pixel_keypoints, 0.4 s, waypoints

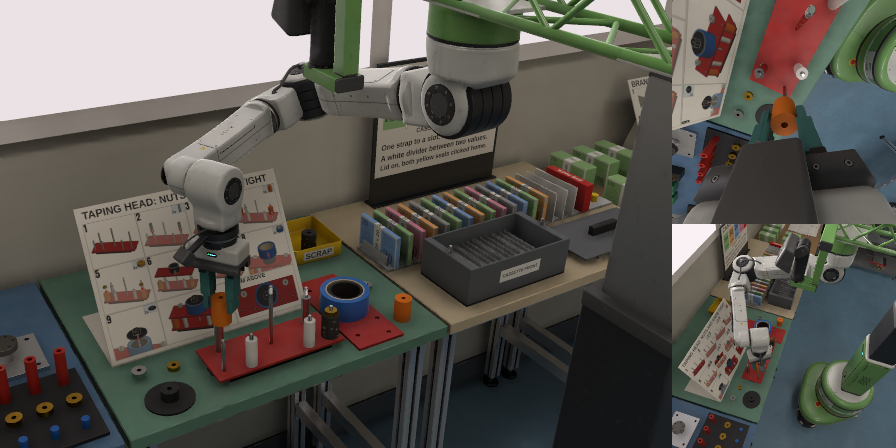R -202 137 1398, -3 89 46, 94 18 -30, 34. Base. Camera 931, 4 -89 -46

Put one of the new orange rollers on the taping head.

R384551508380636504391640512 B500500500
